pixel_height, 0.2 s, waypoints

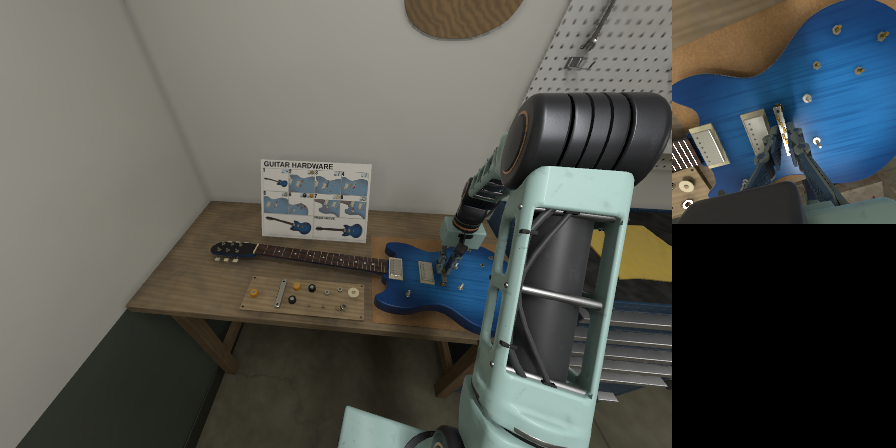R 340 601 463, 0 100 0, 98 0 -18, 11. Base. Head 15 42. Camera 687, 0 67 74, 100 0 0

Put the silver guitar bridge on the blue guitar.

R443267084500500500495 B500500500
